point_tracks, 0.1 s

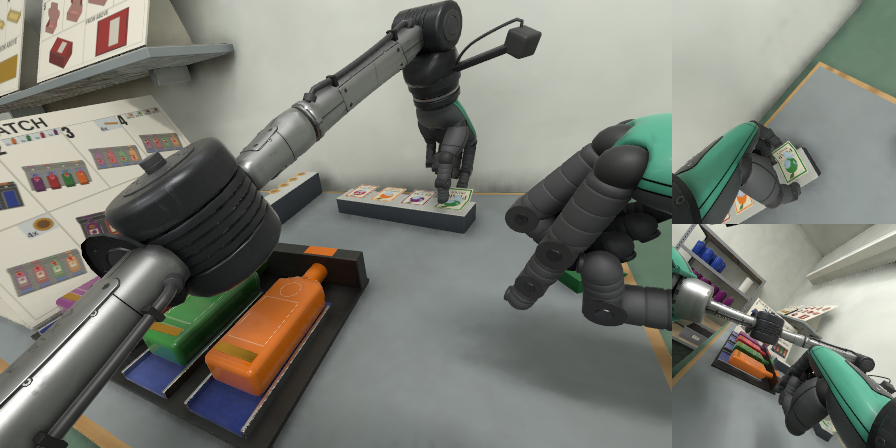R 109 38 178, -36 58 73, -70 -68 20, 0, tips 21 44 80, 18 47 124, 6 44 75, -10 40 67, -22 39 60. L 176 -48 478, -4 98 19, -64 13 -76, 32, tips 15 -14 124, 15 -79 125, 7 -43 74, -10 -40 66, -21 -39 59. Base. Head 29 7. Camera 254, -18 -88 -44
0: (868.5, 110.5, 0.090)
1: (543.4, 302.9, 0.176)
2: (514.0, 277.2, 0.180)
3: (0.021, 0.044, 0.080)
4: (0.018, 0.047, 0.124)
5: (0.006, 0.044, 0.075)
6: (-0.010, 0.040, 0.067)
7: (-0.022, 0.039, 0.060)
10: (460.1, 108.4, 0.454)
11: (444.6, 192.5, 0.458)
12: (456.9, 190.8, 0.497)
13: (0.015, -0.014, 0.124)
14: (0.015, -0.079, 0.125)
15: (0.007, -0.043, 0.074)
16: (-0.010, -0.040, 0.066)
17: (-0.021, -0.039, 0.059)
base: (0.000, 0.000, 0.000)
head: (0.499, 0.122)

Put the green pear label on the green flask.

3: (0.021, 0.045, 0.081)
4: (0.017, 0.048, 0.124)
5: (0.006, 0.043, 0.075)
10: (460.5, 108.1, 0.454)
11: (445.0, 192.3, 0.457)
12: (457.2, 190.6, 0.496)
13: (0.015, -0.015, 0.124)
16: (-0.010, -0.040, 0.065)
